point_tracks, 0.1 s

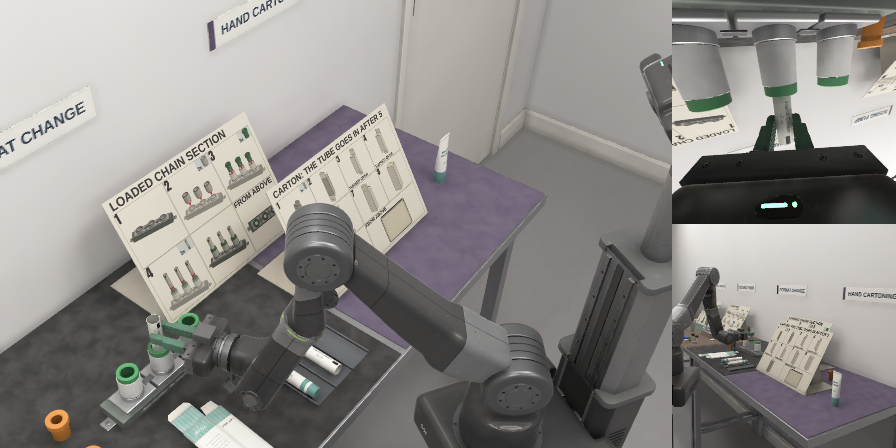R -332 206 1505, -95 -22 22, -31 63 -71, 23. Base. Camera 1307, 2 -74 -67
0: (218.0, 348.0, 1.479)
1: (165.0, 323.7, 1.521)
2: (154.4, 340.2, 1.490)
base: (0.000, 0.000, 0.000)

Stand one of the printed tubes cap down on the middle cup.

0: (218.0, 349.9, 1.482)
1: (164.7, 326.3, 1.523)
2: (155.0, 341.6, 1.494)
